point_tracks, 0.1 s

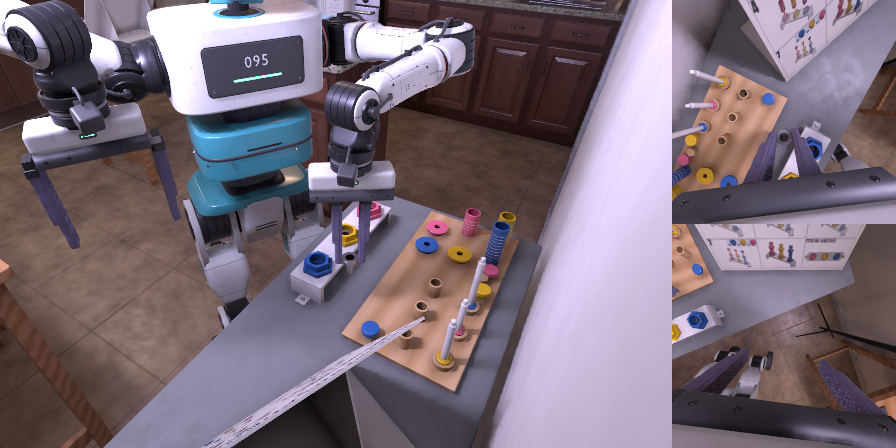R -308 -1 611, 0 78 62, -89 29 -36, 128. L 24 53 723, 1 84 55, -100 3 -4, 29. Base. Camera 626, 0 -78 -62
0: (95.3, 149.3, 0.536)
1: (176.5, 208.4, 0.638)
2: (68.3, 237.4, 0.585)
10: (349.9, 192.6, 0.657)
11: (335.1, 253.8, 0.722)
12: (363.1, 252.8, 0.724)
base: (0.000, 0.000, 0.000)

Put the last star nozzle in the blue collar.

0: (95.2, 148.9, 0.536)
1: (176.4, 208.2, 0.637)
2: (68.2, 237.1, 0.584)
10: (329.3, 179.5, 0.680)
11: (324.5, 239.2, 0.747)
12: (335.6, 238.9, 0.748)
